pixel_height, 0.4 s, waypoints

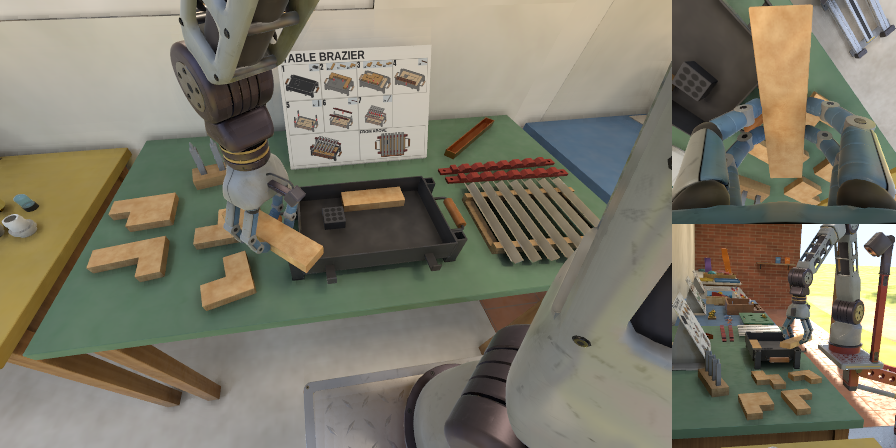R -117 365 301, 0 100 0, -57 0 -82, 41, tips 18 -28 146, 18 29 146, -18 29 146, -18 -28 146. Base. Camera 503, 0 76 65, 100 0 0

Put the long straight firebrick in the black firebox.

R302219138501449500485t500527490i500462483m500461483r500538483 B500500500
